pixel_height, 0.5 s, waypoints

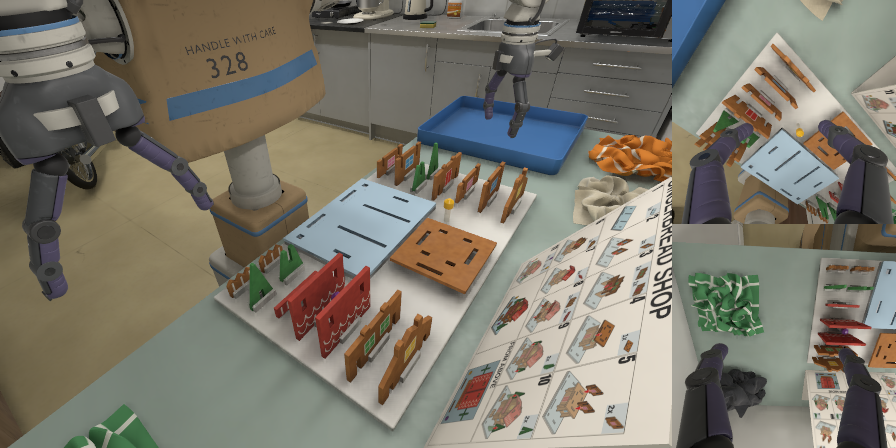R -201 202 263, 0 100 0, 62 0 79, 126, tips 0 -74 146, 0 74 147. L 317 304 715, -1 100 0, 15 0 -99, 77, tips 0 49 147, 0 -44 147. Base. Camera 528, -4 61 79, 100 7 0

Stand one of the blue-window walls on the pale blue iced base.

R136234325500500500500 L498140173499453499480t500487499i500509499 B500500500
